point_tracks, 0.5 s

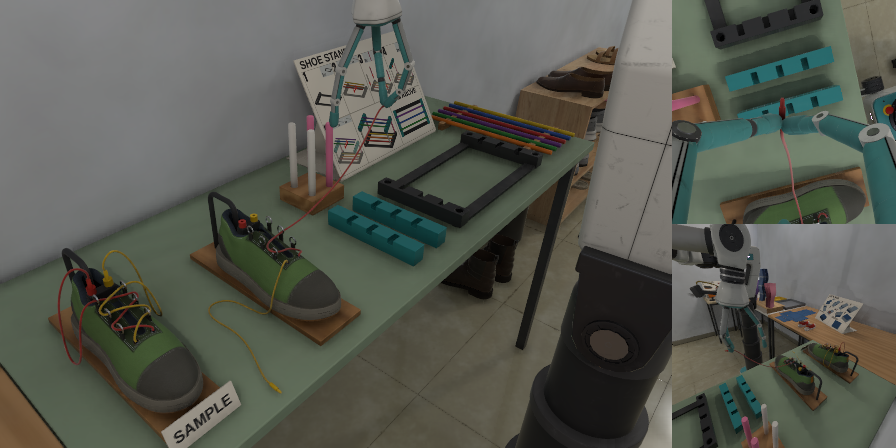R 86 -218 948, 14 78 61, 5 61 -79, 67, tips 0 -8 200, 3 2 198, -93 53 195. Camera 1419, 1 -84 -54
0: (377.4, 33.0, 0.875)
1: (380.7, 90.2, 0.982)
2: (386.8, 111.2, 0.914)
3: (0.000, -0.008, 0.200)
4: (0.003, 0.002, 0.198)
5: (-0.093, 0.053, 0.195)

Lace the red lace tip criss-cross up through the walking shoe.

0: (383.2, 26.5, 0.877)
1: (385.9, 84.4, 0.984)
2: (392.3, 104.7, 0.917)
3: (0.000, -0.005, 0.199)
4: (-0.003, -0.004, 0.194)
